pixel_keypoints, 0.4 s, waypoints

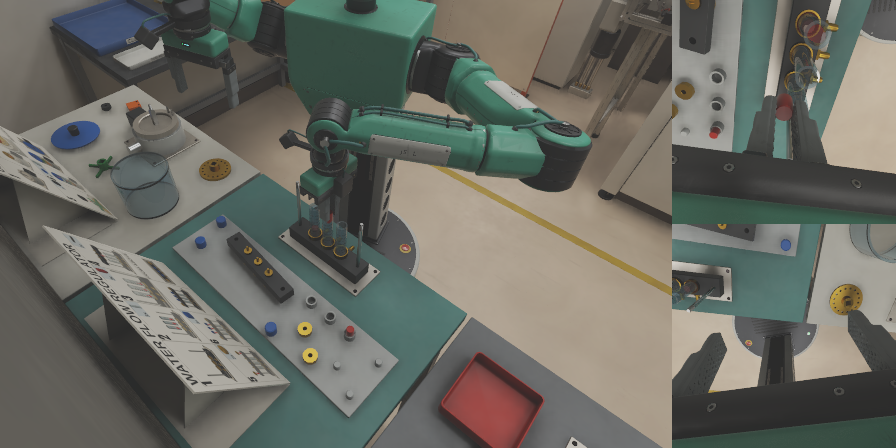R -249 -254 836, -2 66 75, -91 -33 26, 110. L -15 -25 877, -2 67 74, 67 -55 51, 15. Camera 826, 2 -66 -75

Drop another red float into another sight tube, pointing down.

R357211500399316500344291500 L491399524495462518488470527
